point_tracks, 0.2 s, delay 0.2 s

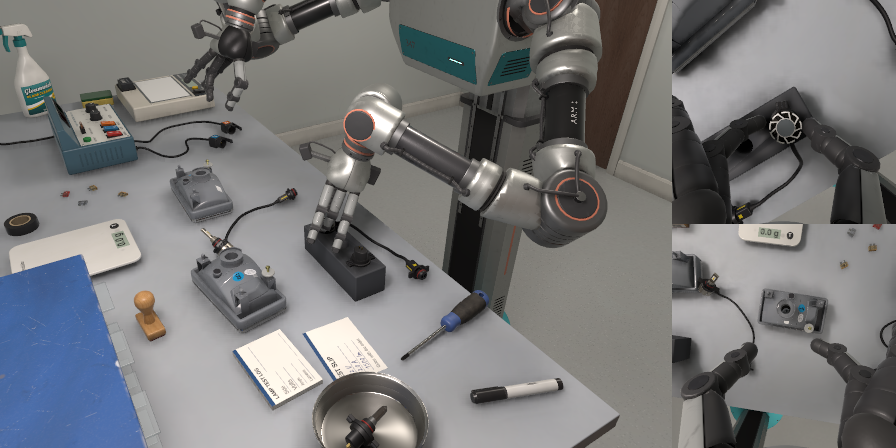R -244 -266 1136, -30 92 25, -68 -39 62, 56, tips 0 -38 145, 23 102 129, 0 36 147, -23 102 129. L -17 -14 1021, -37 76 53, 7 -55 83, 38, tips 0 29 144, 23 -101 131, 0 -27 146, -23 -102 130. Camera 630, 0 -84 -55
0: (233.9, 39.7, 1.106)
1: (229.5, 101.5, 1.112)
2: (209.6, 92.4, 1.159)
3: (0.000, -0.038, 0.145)
4: (0.023, 0.102, 0.129)
5: (0.000, 0.036, 0.147)
6: (-0.023, 0.102, 0.129)
10: (349.9, 163.6, 0.957)
11: (327.1, 207.6, 1.045)
12: (324.5, 224.0, 0.997)
13: (0.000, 0.029, 0.144)
14: (0.023, -0.101, 0.131)
15: (0.000, -0.027, 0.146)
16: (-0.023, -0.102, 0.130)

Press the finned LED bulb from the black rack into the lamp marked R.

0: (233.9, 39.7, 1.106)
1: (229.6, 101.5, 1.112)
2: (209.6, 92.4, 1.159)
3: (0.000, -0.038, 0.146)
4: (0.023, 0.103, 0.129)
5: (0.000, 0.037, 0.146)
10: (350.0, 163.5, 0.957)
11: (326.9, 208.5, 1.042)
12: (324.7, 222.8, 0.999)
13: (0.000, 0.024, 0.145)
14: (0.023, -0.103, 0.128)
15: (0.000, -0.023, 0.147)
16: (-0.023, -0.102, 0.129)
